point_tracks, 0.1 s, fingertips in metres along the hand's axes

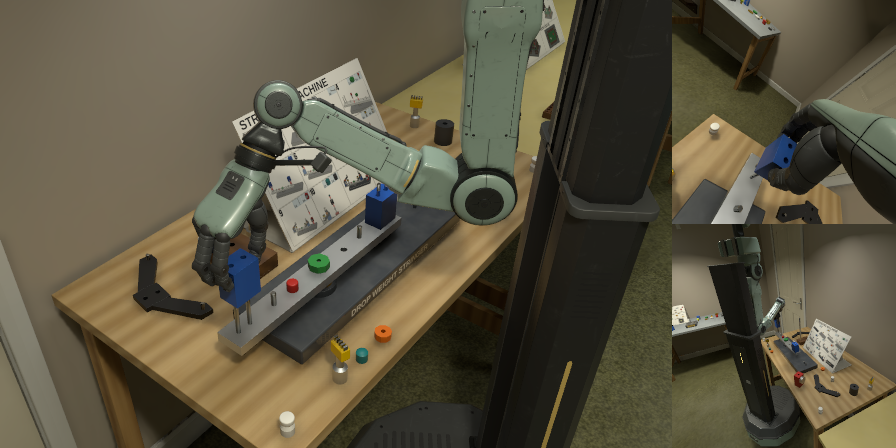R -154 69 1050, -1 80 60, -63 46 -63, 48, tips 19 23 148, 30 89 150, 8 89 150, -13 52 67. Base. Camera 895, 1 -81 -59
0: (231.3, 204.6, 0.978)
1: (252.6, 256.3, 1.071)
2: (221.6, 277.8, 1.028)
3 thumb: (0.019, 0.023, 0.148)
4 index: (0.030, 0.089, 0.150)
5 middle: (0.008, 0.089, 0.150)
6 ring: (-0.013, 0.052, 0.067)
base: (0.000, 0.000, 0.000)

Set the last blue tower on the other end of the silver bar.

0: (231.5, 206.7, 0.979)
1: (249.3, 260.5, 1.067)
2: (225.2, 277.3, 1.034)
3 thumb: (0.023, 0.055, 0.140)
4 index: (0.029, 0.072, 0.147)
5 middle: (0.007, 0.073, 0.145)
